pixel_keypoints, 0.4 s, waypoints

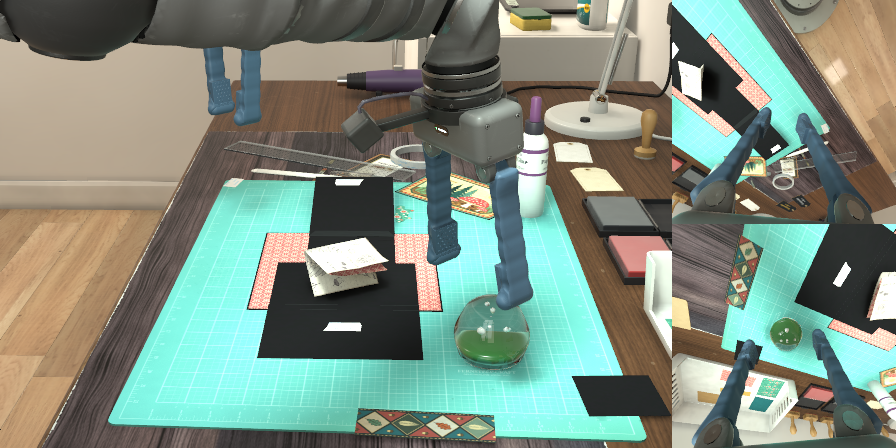R 126 38 878, 13 88 45, -50 -33 80, 88. L -120 -139 1159, 1 92 38, -63 -29 72, 40. Camera 475, -1 -92 -38

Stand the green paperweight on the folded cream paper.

R644491548692698547620626543 L393170500384315500412331500
